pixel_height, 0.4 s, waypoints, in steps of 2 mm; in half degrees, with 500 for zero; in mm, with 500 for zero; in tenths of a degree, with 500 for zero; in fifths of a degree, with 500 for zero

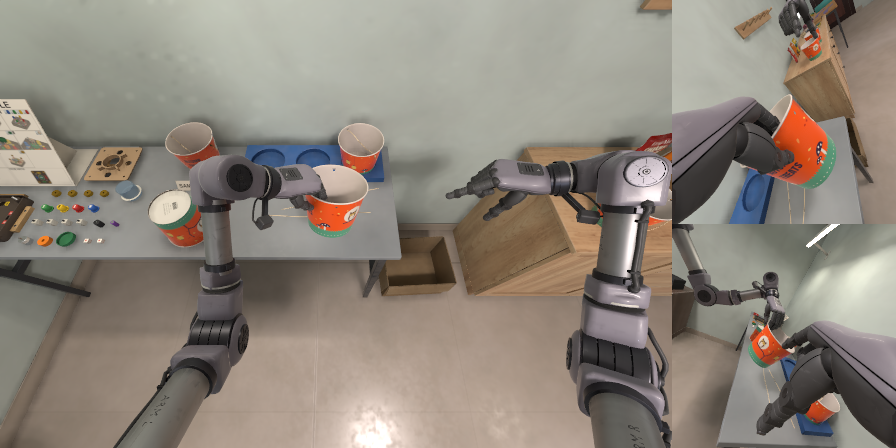R 295 470 299, -48 88 -1, -84 -46 28, 71, tips 15 -12 123, 26 104 125, 5 43 74, -11 40 67, -27 37 60. L -55 513 323, 13 99 10, -86 16 -48, 0, tips 15 -40 124, 21 -58 124, 5 -51 125, -11 -52 121, -30 -58 109. Base. Head 0 62. Camera 1596, 0 88 47, 100 0 0

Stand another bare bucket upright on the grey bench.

R469203563500500500501t500500500i500500500m500500500r500499501l500500500 L313220500523505490500t500497499i500500500m500503499r500500501l500500500 B500500500
